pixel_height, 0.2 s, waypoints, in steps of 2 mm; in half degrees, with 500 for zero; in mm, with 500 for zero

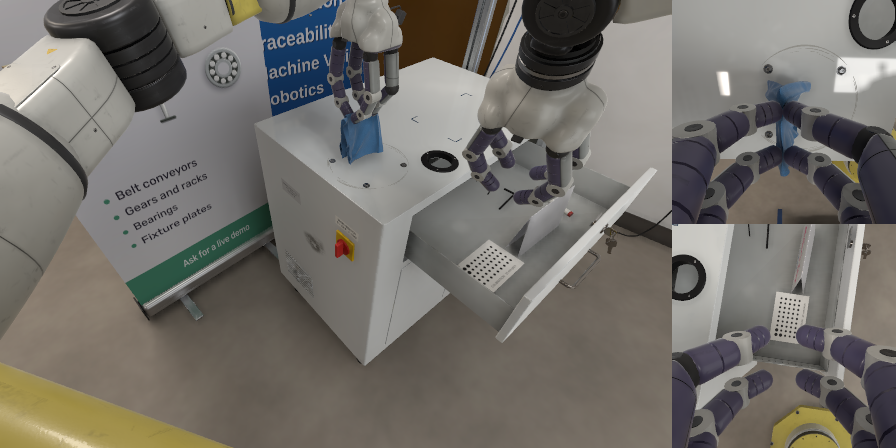R 327 396 513, 25 93 28, 75 0 -66, 28, tips 29 -27 235, 29 26 234, -29 27 235, -29 -27 235. L 62 409 794, 0 100 0, 64 0 -77, 0, tips 30 11 234, 29 -14 234, -29 -13 234, -29 12 234. Camera 1397, 0 71 70, 100 0 0

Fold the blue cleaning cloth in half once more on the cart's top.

R514175501500500500501t500500500i500500500m500500500r500501500 L354101498500501500500t500482491i500529487m500526487r500474487
